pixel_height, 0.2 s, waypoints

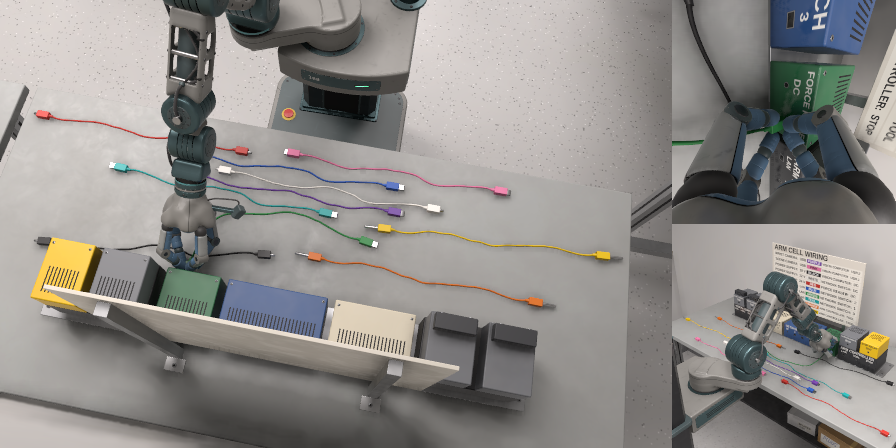R -289 1189 336, -13 70 -70, -76 -53 -39, 14, tips 0 -22 156, 11 0 152, 0 11 152, -22 0 157. Base. Camera 1248, 1 94 34, 100 -1 0

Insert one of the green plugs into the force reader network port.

R187260059499499500524t500491500i515500504m500515504r492500500 B500500500
